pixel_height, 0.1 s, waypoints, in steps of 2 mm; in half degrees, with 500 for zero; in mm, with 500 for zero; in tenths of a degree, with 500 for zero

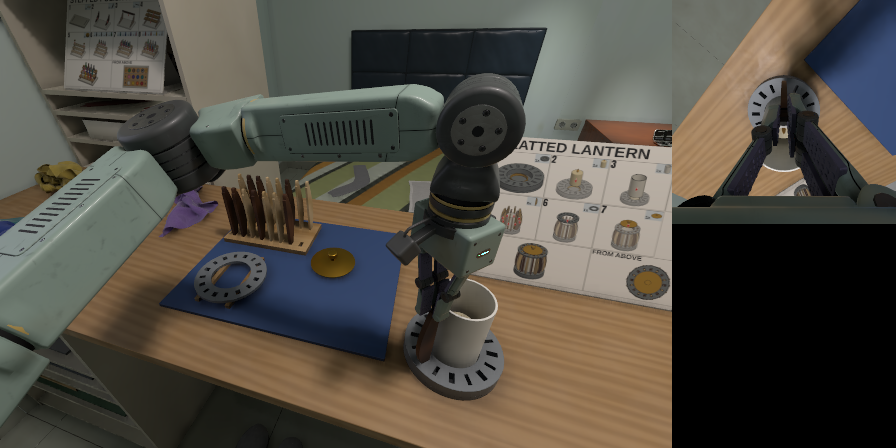R 128 327 280, 1 100 0, -45 0 89, 7. Base. Camera 1265, -1 57 82, 100 2 0

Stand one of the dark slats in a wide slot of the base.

R436303469500500500515 B500500500
